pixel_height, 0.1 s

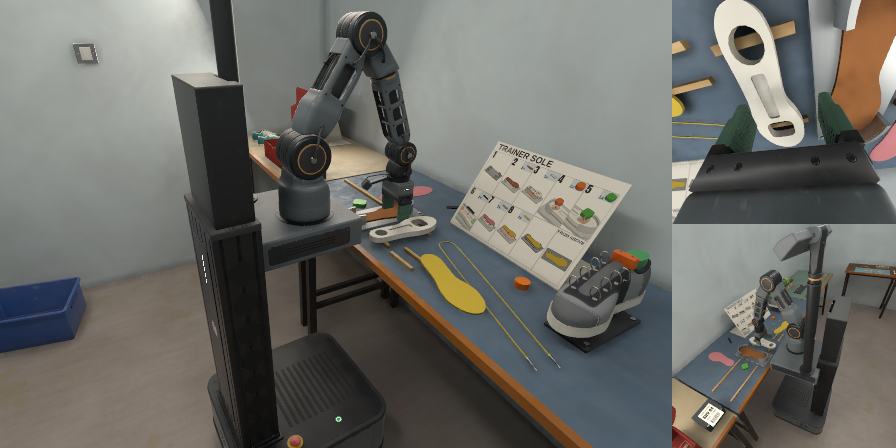R 190 517 1113, 0 100 1, -42 -1 91, 77. Base. Camera 599, 0 45 89, 100 -1 0

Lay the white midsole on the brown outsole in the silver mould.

R394218066499501500500 B500500500
